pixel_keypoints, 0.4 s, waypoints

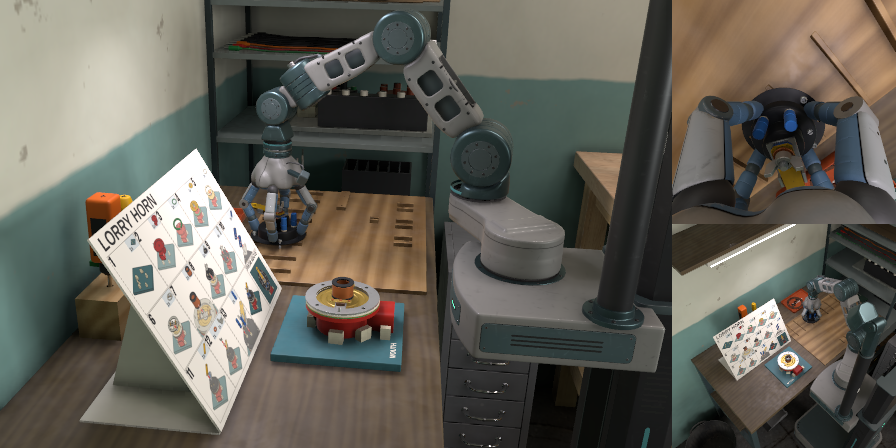R -125 4 1485, -2 93 36, -99 -8 13, 77, tips 0 -49 157, 48 0 157, 0 48 157, -49 0 157. Base. Camera 582, 2 -93 -36

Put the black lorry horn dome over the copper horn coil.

R441417498461498499423494497t500534488i450502476m500450476r551502476 B500500500
